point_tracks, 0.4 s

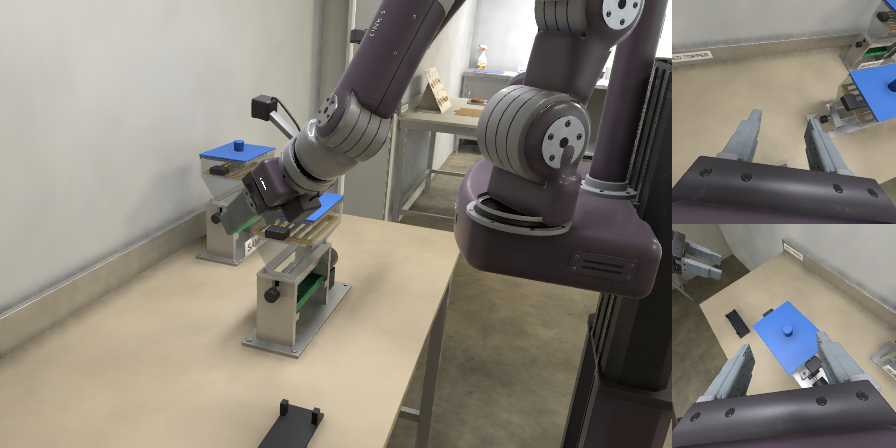R 11 -186 1061, -60 75 -27, -66 -28 70, 80. L -113 -10 771, -59 43 69, 68 -20 71, 56. Base. Camera 570, 6 -94 -34
0: (379.1, 76.3, 1.093)
1: (359.6, 125.8, 1.027)
2: (323.3, 117.1, 1.096)
10: (299.0, 171.4, 0.689)
11: (271.4, 210.5, 0.798)
12: (226.4, 221.4, 0.744)
base: (0.000, 0.000, 0.000)

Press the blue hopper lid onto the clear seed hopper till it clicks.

done
